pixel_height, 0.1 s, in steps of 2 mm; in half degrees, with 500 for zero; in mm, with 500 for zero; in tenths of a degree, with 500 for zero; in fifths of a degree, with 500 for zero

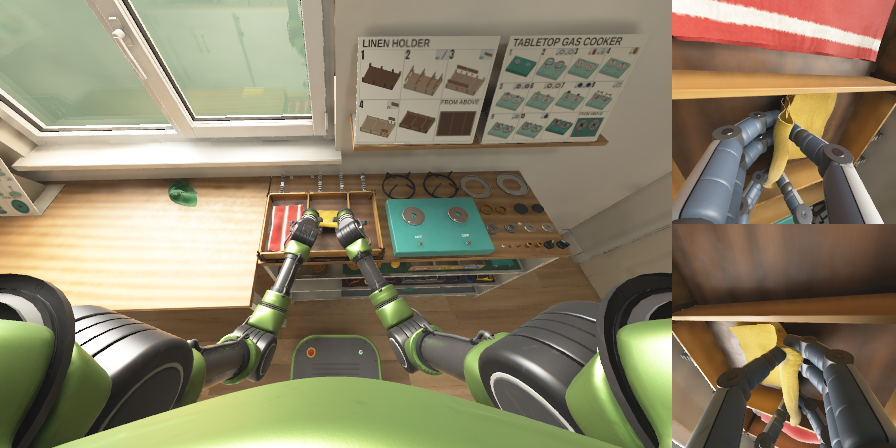R 17 818 503, -15 92 37, -3 37 -93, 0, tips 0 -4 146, 12 8 148, -12 9 147. L -77 816 501, 13 92 38, -5 -37 93, 0, tips 0 6 147, 12 -10 148, -12 -9 148. Base. Head 0 58. Camera 1651, 0 85 53, 100 0 0

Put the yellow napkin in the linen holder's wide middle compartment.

R339228411491499500500t500531478i500474485m500473485 L317228411491502500500t500467479i500528485m500527485 B500500500
